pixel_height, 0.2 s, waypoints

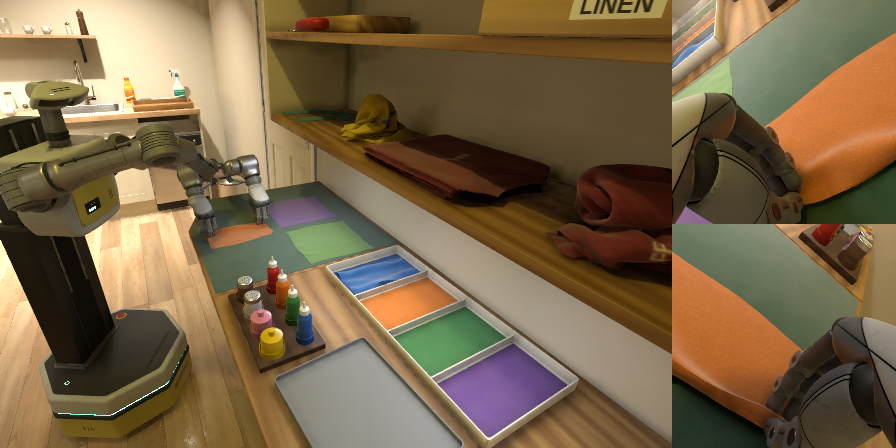R -468 684 1231, 0 100 0, 56 0 -83, 4, tips 17 42 132, 25 61 134, 7 63 133, -11 44 69. L -301 684 1337, 0 100 0, -56 0 83, 2, tips 18 -43 132, 24 -61 133, 7 -62 133, -11 -44 69. Base. Camera 699, 1 46 89, 100 -2 0

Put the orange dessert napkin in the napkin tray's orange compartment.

R209233012500500500496t500508497i499498500m500497499r500500497 L258221012500500500498t500491497i500504499m500503499r500500497 B500500500
